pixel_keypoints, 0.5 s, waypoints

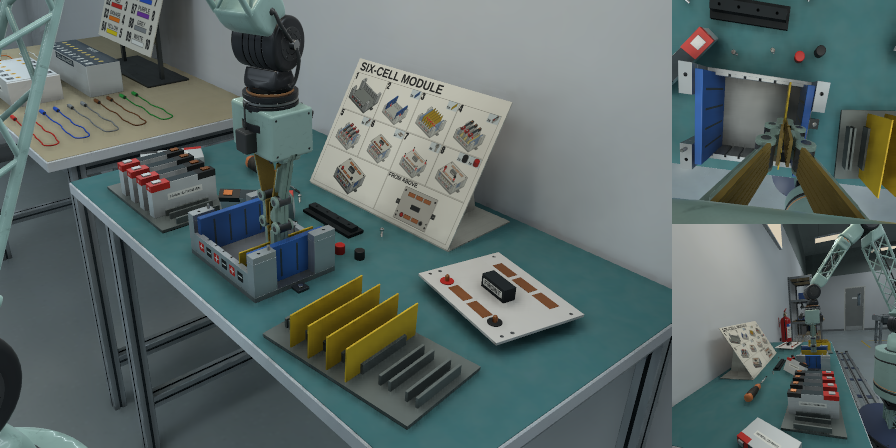R -104 18 1235, 0 89 46, 63 36 -69, 2. Camera 668, 0 -89 -46

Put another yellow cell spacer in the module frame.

R438419500435508503446518497
